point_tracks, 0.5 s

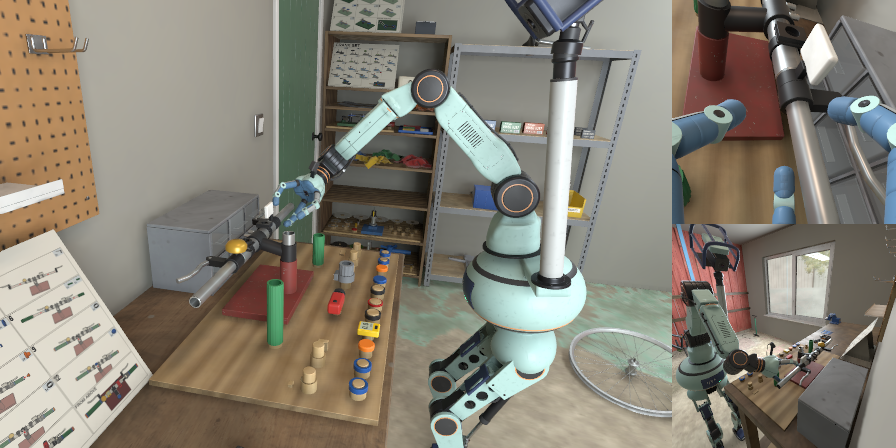R -128 -29 1160, -48 66 -58, -83 -12 55, 68, tips 0 -40 147, 38 22 147, -36 21 147. Base. Camera 1410, 5 -94 -34
0: (310.4, 185.4, 1.229)
1: (300.5, 214.0, 1.136)
2: (275.7, 210.7, 1.184)
3: (0.000, -0.040, 0.147)
4: (0.038, 0.022, 0.147)
5: (-0.036, 0.021, 0.147)
base: (0.000, 0.000, 0.000)

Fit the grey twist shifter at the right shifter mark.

0: (316.6, 175.2, 1.235)
1: (319.7, 201.9, 1.137)
2: (295.4, 211.5, 1.191)
3: (0.000, -0.044, 0.147)
4: (0.039, 0.022, 0.147)
5: (-0.038, 0.022, 0.147)
base: (0.000, 0.000, 0.001)
